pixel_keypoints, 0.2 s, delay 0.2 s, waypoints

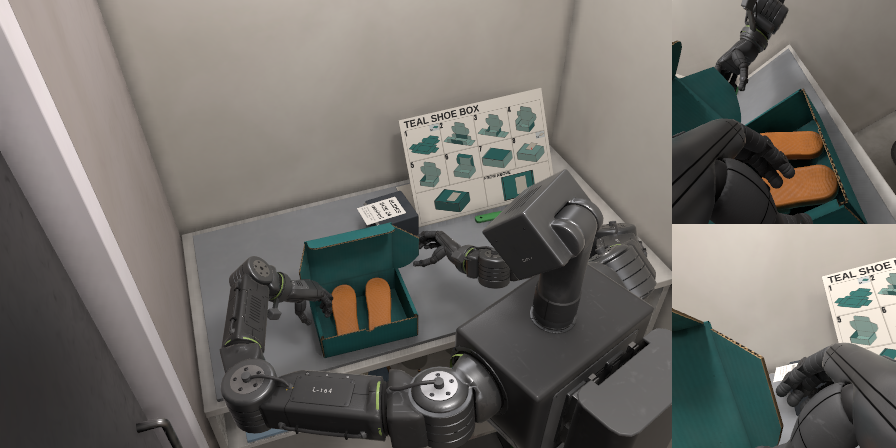R 190 67 1466, -81 33 48, 0 -82 57, 44, tips 12 11 104, 18 68 105, 3 68 105, -11 68 102, -23 70 92. L -42 206 1382, 23 75 63, -88 43 -19, 31, tips 12 -17 104, 18 -61 105, 3 -61 105, -11 -61 102, -23 -63 91. Base. Camera 1203, -9 -74 -67

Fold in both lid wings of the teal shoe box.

R626518502581558503579528500t500500500i500500500m500500500r500500500l500500500 L477589508473647511491637510t500500500m500499500r500500500 B500500500
